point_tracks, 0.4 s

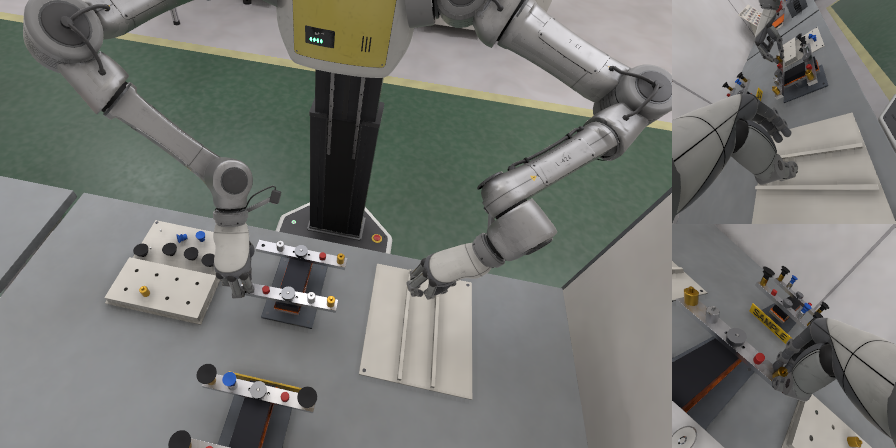R -190 126 838, -2 63 78, 1 78 -63, 9, tips 16 36 134, 26 60 136, 7 62 135, -12 47 60. L 200 130 824, -6 60 80, 98 -11 15, 40, tips 14 -23 134, 26 -79 135, 7 -79 135, -11 -43 71. Base. Camera 860, 5 -60 -80
0: (235.6, 250.0, 0.745)
1: (246.4, 276.6, 0.847)
2: (244.6, 288.4, 0.829)
3: (0.016, 0.036, 0.134)
4: (0.026, 0.060, 0.136)
5: (0.007, 0.062, 0.135)
6: (-0.012, 0.047, 0.060)
10: (447.1, 254.4, 0.728)
11: (444.2, 283.1, 0.828)
12: (417.3, 287.0, 0.819)
13: (0.014, -0.023, 0.134)
14: (0.026, -0.079, 0.135)
15: (0.007, -0.079, 0.135)
16: (-0.011, -0.043, 0.071)
base: (0.000, 0.000, 0.000)

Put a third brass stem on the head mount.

0: (235.7, 249.8, 0.745)
1: (246.6, 275.8, 0.848)
2: (244.7, 288.6, 0.829)
3: (0.016, 0.034, 0.134)
4: (0.026, 0.061, 0.136)
5: (0.007, 0.063, 0.135)
10: (447.0, 254.4, 0.728)
11: (444.2, 283.1, 0.828)
12: (417.2, 287.0, 0.819)
